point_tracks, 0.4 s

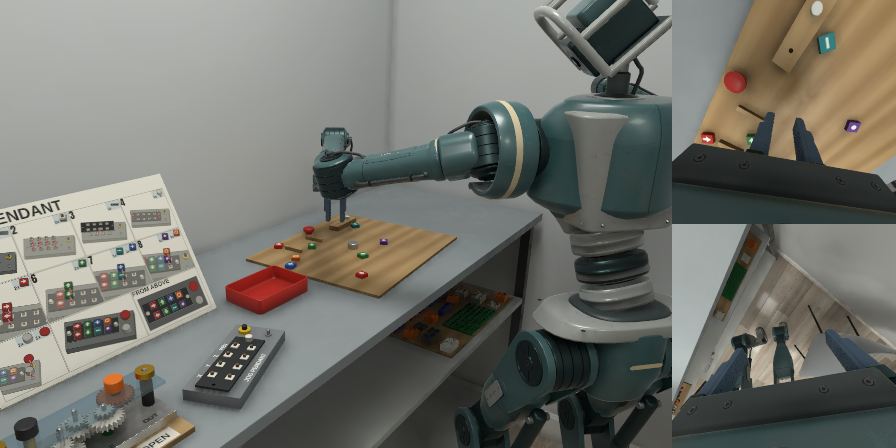R 661 -136 1455, 0 95 33, 98 -6 17, 110. L -2 -19 1521, 0 95 32, 98 7 -20, 27. Base. Camera 549, 0 -95 -33
0: (600.1, 122.8, 1.415)
1: (569.8, 170.9, 1.444)
2: (615.8, 168.7, 1.466)
10: (334.1, 172.2, 1.482)
11: (342.9, 216.4, 1.516)
12: (325.7, 215.3, 1.526)
base: (0.000, 0.000, 0.000)

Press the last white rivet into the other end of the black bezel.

0: (600.2, 122.9, 1.416)
1: (569.9, 170.9, 1.444)
2: (615.8, 168.8, 1.466)
10: (343.6, 163.9, 1.571)
11: (351.5, 205.9, 1.606)
12: (335.2, 204.8, 1.616)
